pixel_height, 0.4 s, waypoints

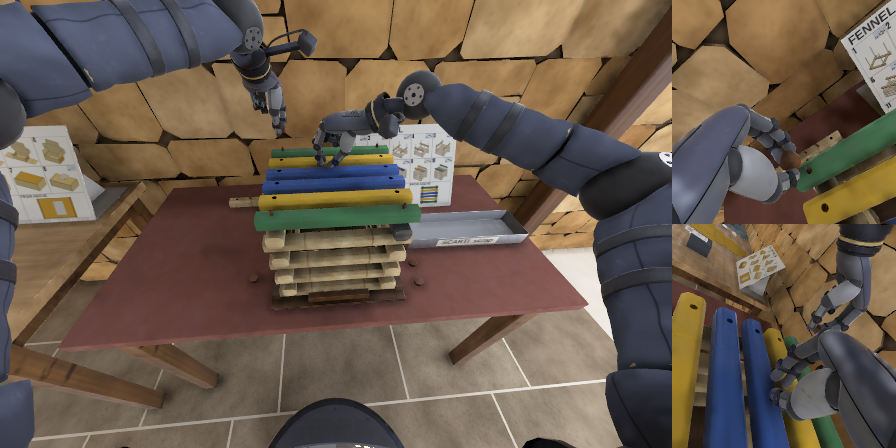R -21 261 465, -32 94 13, -88 -35 33, 5, tips 15 37 125, 24 58 125, 6 57 126, -10 40 66, -21 39 59. L -140 219 554, 0 100 0, 8 0 -100, 14, tips 15 -32 124, 24 -62 125, 6 -59 125, -10 -41 57, -21 -41 51. Base. Head -1 45. Camera 568, 0 71 71, 100 0 0

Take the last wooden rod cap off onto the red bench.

R326163298499500499513t500487502i500500501r500500499l500500500 L270129348500500500486t502485496i498509497m500505498r499499499l500500500 B500500500
